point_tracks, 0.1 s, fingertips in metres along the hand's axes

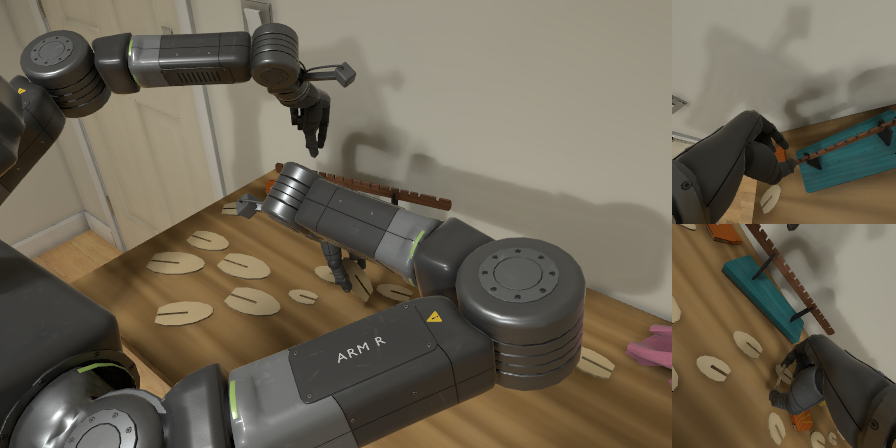R 29 75 814, 22 84 50, 43 -54 72, 24, tips 15 19 124, 15 73 125, 6 43 70, -10 41 61, -22 40 56. L -34 -142 950, 4 81 58, -31 56 -76, 7, tips 15 -31 124, 15 -62 125, 7 -44 75, -10 -40 66, -21 -39 59. Base. Camera 604, -4 -81 -59
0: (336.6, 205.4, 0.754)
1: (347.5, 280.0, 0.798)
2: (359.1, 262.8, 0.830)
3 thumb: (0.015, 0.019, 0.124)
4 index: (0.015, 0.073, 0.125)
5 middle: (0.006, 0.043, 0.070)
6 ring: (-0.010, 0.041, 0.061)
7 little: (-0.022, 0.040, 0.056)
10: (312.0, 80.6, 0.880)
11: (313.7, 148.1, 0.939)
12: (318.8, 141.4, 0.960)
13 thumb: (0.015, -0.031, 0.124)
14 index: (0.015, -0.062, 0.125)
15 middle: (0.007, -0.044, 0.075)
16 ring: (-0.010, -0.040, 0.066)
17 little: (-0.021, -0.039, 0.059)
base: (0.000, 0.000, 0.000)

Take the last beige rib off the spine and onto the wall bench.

0: (331.0, 214.5, 0.764)
1: (348.5, 285.2, 0.809)
2: (356.2, 273.6, 0.831)
3 thumb: (0.016, 0.024, 0.124)
4 index: (0.016, 0.068, 0.125)
7 little: (-0.021, 0.040, 0.056)
10: (312.0, 80.6, 0.880)
11: (313.7, 148.2, 0.940)
12: (318.8, 141.4, 0.960)
14 index: (0.015, -0.063, 0.125)
16 ring: (-0.010, -0.040, 0.067)
17 little: (-0.021, -0.038, 0.060)
